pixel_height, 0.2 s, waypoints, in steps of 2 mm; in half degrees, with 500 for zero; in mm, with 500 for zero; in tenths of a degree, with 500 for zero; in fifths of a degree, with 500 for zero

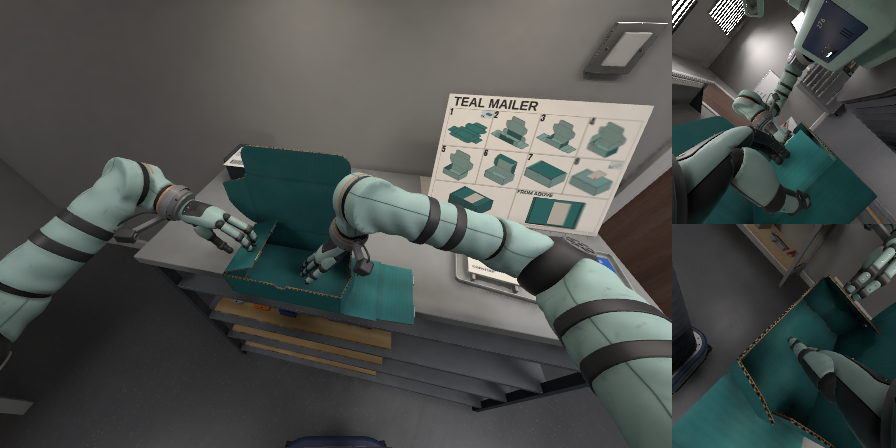R 11 406 245, 34 94 -9, -90 35 26, 25, tips 47 87 62, 23 121 81, 4 129 85. L -188 341 273, 43 90 -9, -88 44 18, 46, tips 13 -9 105, 18 -68 106, 4 -69 105. Base. Head 0 31. Camera 1270, 0 71 70, 100 0 0

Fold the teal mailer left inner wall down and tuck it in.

R341279428497500494485t500500500i500499500m500486512 L242250458502500505501t500500500i500498500m500500500 B500500500 E499500
